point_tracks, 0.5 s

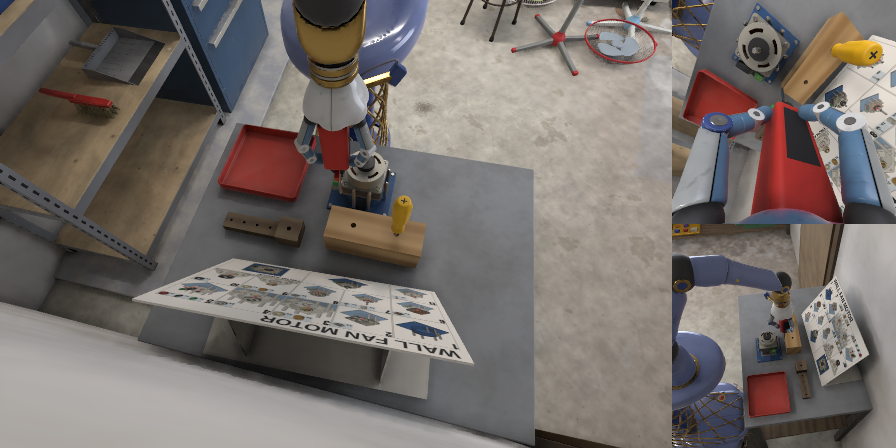R 5 -117 555, 5 46 89, -13 89 -45, 38, tips 0 -22 145, 23 14 145, -28 15 145. Base. Camera 688, -5 -43 -90
0: (334.2, 90.4, 0.448)
1: (340.3, 136.0, 0.568)
2: (335.8, 164.5, 0.542)
3: (0.000, -0.022, 0.145)
4: (0.023, 0.014, 0.145)
5: (-0.028, 0.015, 0.145)
base: (0.000, 0.000, 0.000)

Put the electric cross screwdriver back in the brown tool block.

0: (354.3, 130.7, 0.447)
1: (358.0, 173.0, 0.562)
2: (349.7, 194.3, 0.544)
3: (-0.002, -0.009, 0.139)
4: (-0.015, 0.003, 0.122)
5: (0.017, 0.002, 0.116)
